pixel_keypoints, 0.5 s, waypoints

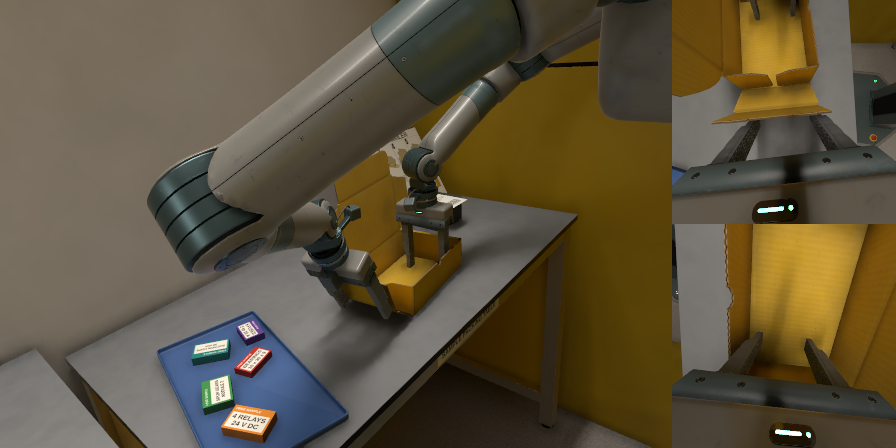R 225 103 1175, 12 92 38, -79 -15 60, 78. L 57 166 962, 38 65 66, 82 10 -57, 92. Base. Camera 584, -12 -92 -38

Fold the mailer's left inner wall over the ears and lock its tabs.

R590505506608576507576565503 L527504545564578531514572514 B500500500
